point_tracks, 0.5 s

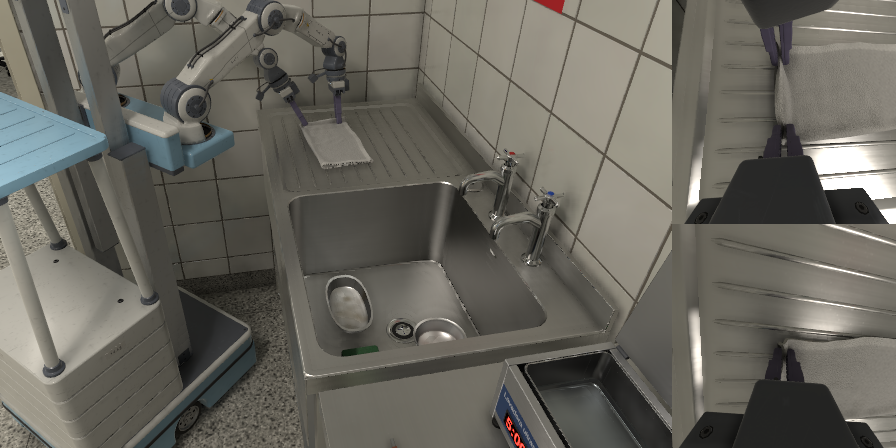R 9 -361 1813, 6 88 47, 24 44 -86, 6. L -110 -349 1790, 47 72 50, 24 45 -86, 7. Camera 1690, 1 -81 -59
0: (335.3, 83.6, 1.756)
1: (336.6, 117.5, 1.824)
2: (338.4, 119.5, 1.802)
10: (284.6, 90.7, 1.729)
11: (303.6, 121.8, 1.778)
12: (302.1, 119.6, 1.801)

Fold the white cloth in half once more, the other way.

0: (337.9, 78.2, 1.719)
1: (338.4, 112.7, 1.789)
2: (340.3, 114.8, 1.769)
10: (285.8, 84.1, 1.697)
11: (304.4, 116.4, 1.745)
12: (302.9, 114.4, 1.767)
